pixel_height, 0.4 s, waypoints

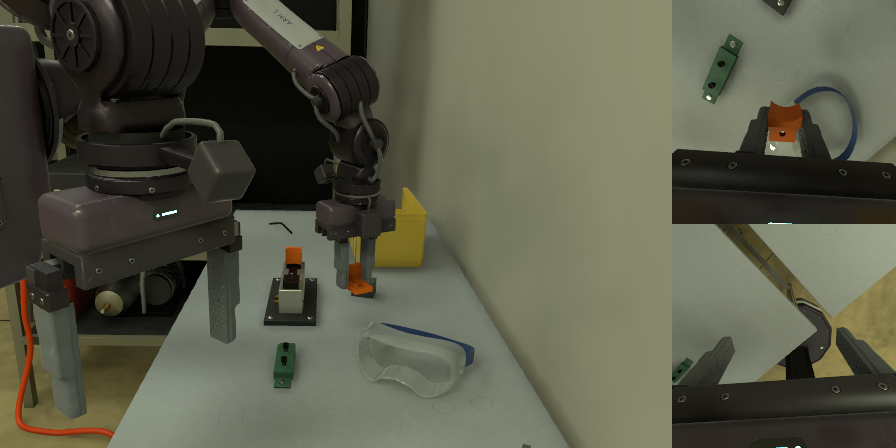R -120 205 347, 0 100 0, -62 0 -78, 110. L 35 332 796, 0 100 0, 88 0 48, 30. Base. Camera 460, 1 30 95, 100 -2 0

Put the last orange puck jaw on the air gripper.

R154354254500500500500 L308249128500555500471 B500500500
